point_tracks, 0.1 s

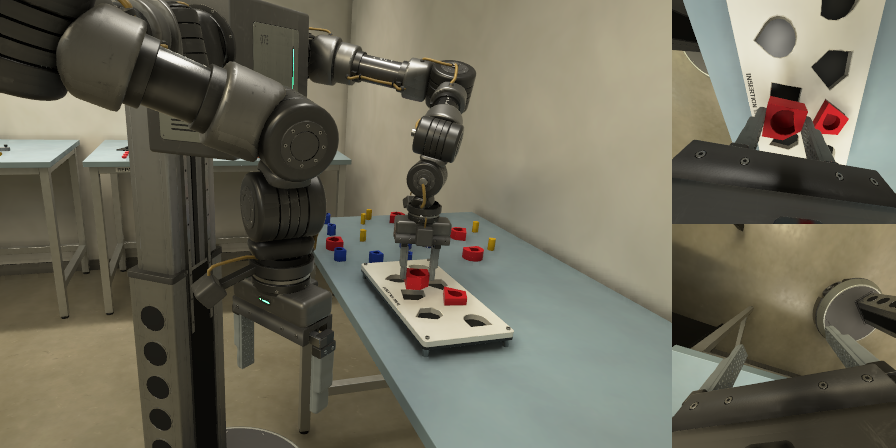R -65 178 577, -5 95 31, -77 -23 59, 110. L 173 104 1049, -4 95 32, 100 5 -2, 49. Base. Camera 1357, 4 -95 -31
0: (280.4, 281.5, 0.539)
1: (321.3, 400.3, 0.538)
2: (242.4, 353.9, 0.615)
10: (422.0, 218.2, 1.012)
11: (432.7, 272.9, 1.049)
12: (400.2, 271.2, 1.050)
base: (0.000, 0.000, 0.000)

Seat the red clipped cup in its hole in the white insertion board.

0: (280.5, 281.1, 0.540)
1: (321.4, 399.8, 0.538)
2: (242.5, 353.5, 0.616)
10: (422.2, 222.5, 1.004)
11: (431.8, 277.4, 1.042)
12: (401.1, 276.1, 1.041)
